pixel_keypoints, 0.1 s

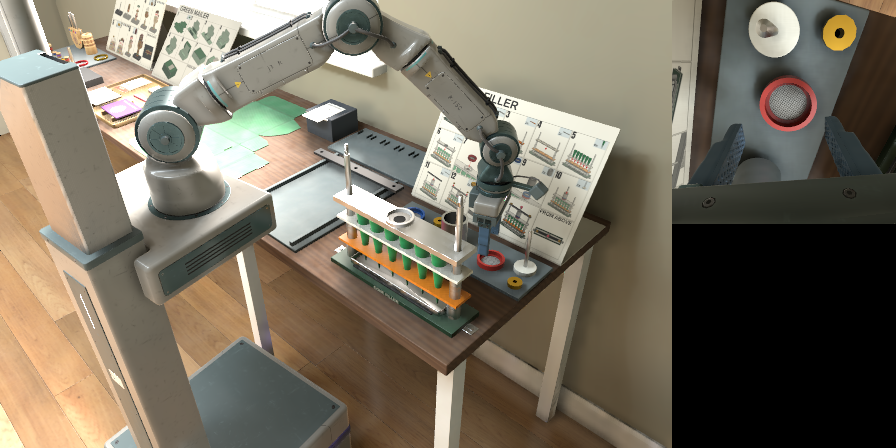R 320 31 1233, 7 81 58, -47 54 -70, 69. Base. Camera 832, -7 -81 -58

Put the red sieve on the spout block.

R659452496659506497648542496 B500500500
